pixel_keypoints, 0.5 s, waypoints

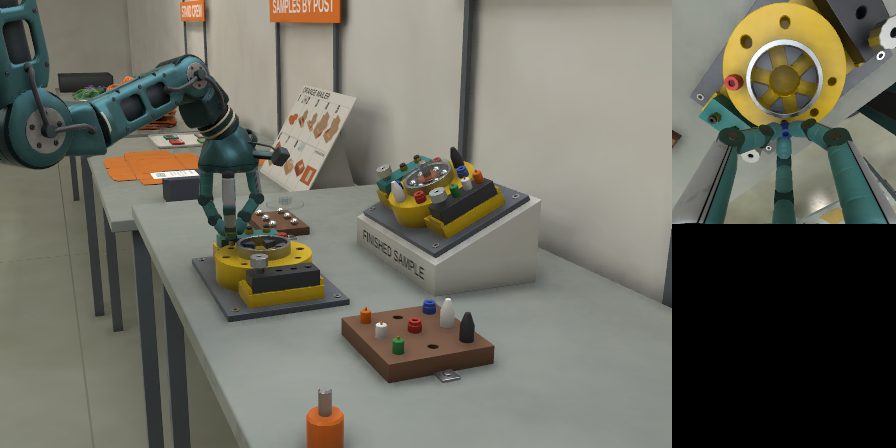R -165 5 1162, 0 96 26, -81 16 -57, 9, tips 0 -12 151, 13 7 152, -10 6 152. Base. Camera 400, 0 -96 -27

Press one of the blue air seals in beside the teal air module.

R392400502401510500390514505t501512493i480489487m518494489 B500500500
